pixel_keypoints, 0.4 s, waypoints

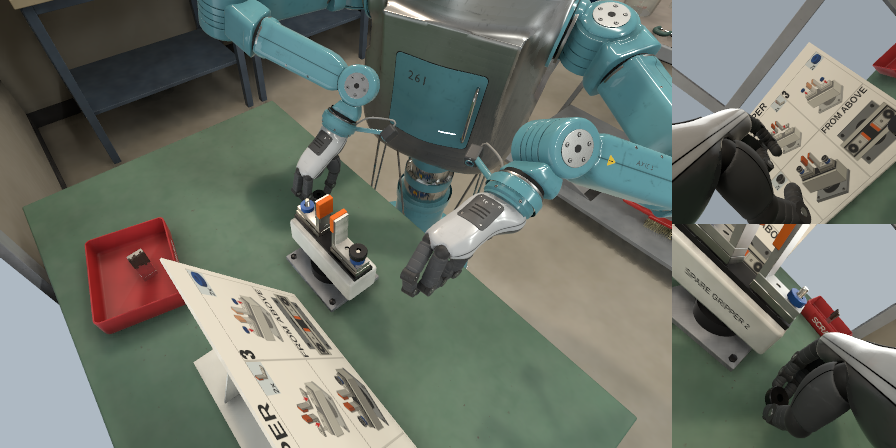R -34 -58 772, -1 62 79, -79 48 -39, 19, tips 15 28 123, 21 62 124, 4 62 125. L 111 82 482, -27 82 51, 73 -17 66, 24, tips 17 -20 107, 16 -74 108, 6 -44 75. Base. Camera 622, 1 -61 -79

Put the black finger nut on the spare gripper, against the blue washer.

R474322333483405353472416358t502524491i499485494m500492496 L630476500599588503576604497t500500500i500499501m500500500
